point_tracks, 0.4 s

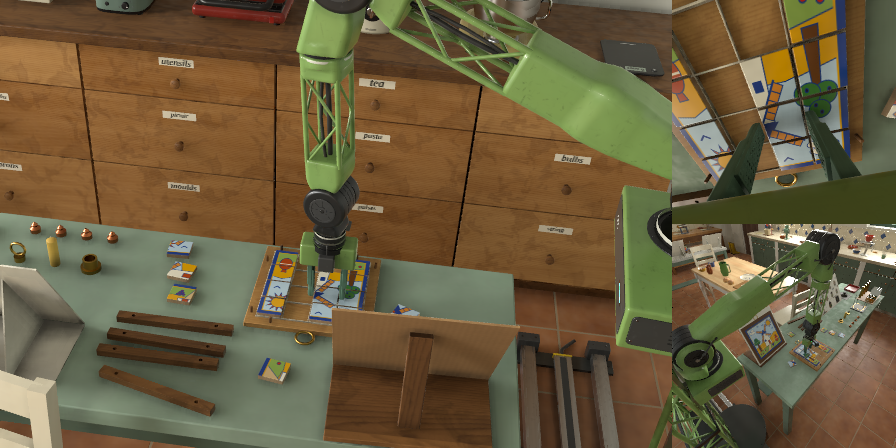R -20 145 1890, -5 80 59, 99 12 -8, 54. Base. Camera 1262, 5 -81 -59
0: (328.1, 247.3, 1.818)
1: (308.2, 290.3, 1.893)
2: (343.2, 294.6, 1.887)
base: (0.000, 0.000, 0.000)

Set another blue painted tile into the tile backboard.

0: (314.7, 238.6, 1.814)
1: (294.1, 281.8, 1.889)
2: (331.5, 286.7, 1.882)
